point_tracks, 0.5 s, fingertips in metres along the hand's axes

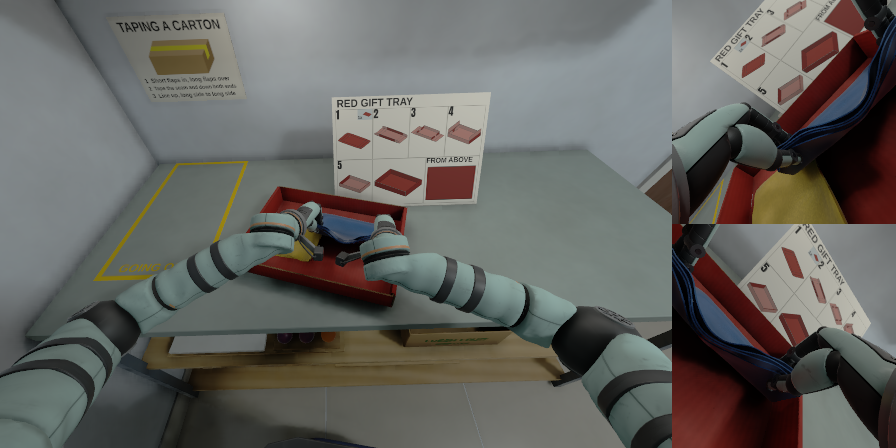R 104 34 605, 10 39 92, 20 -91 37, 1, tips 13 30 106, 20 42 106, 2 44 106. L -47 5 638, 13 40 91, -29 89 -35, 0, tips 14 -30 106, 20 -43 106, 3 -44 107. Base. Head 8 36. Camera 1312, -3 -68 -73
0: (382.8, 216.4, 0.495)
1: (378.5, 241.5, 0.601)
2: (379.7, 233.4, 0.608)
3 thumb: (0.013, 0.030, 0.106)
4 index: (0.020, 0.042, 0.106)
5 middle: (0.002, 0.044, 0.106)
10: (304.2, 202.5, 0.529)
11: (314.7, 228.8, 0.635)
12: (317.2, 221.5, 0.642)
13 thumb: (0.014, -0.030, 0.106)
14 index: (0.020, -0.043, 0.106)
15 middle: (0.003, -0.044, 0.107)
base: (0.000, 0.000, 0.000)
head: (0.138, 0.629)

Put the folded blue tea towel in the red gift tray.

0: (379.2, 234.9, 0.503)
1: (376.2, 253.0, 0.613)
2: (377.4, 244.9, 0.619)
3 thumb: (0.015, 0.055, 0.096)
4 index: (0.016, 0.028, 0.099)
5 middle: (0.004, 0.036, 0.101)
10: (302.1, 218.4, 0.536)
11: (314.0, 238.6, 0.644)
12: (316.4, 231.3, 0.650)
13 thumb: (0.015, -0.054, 0.097)
14 index: (0.016, -0.029, 0.099)
15 middle: (0.004, -0.034, 0.101)
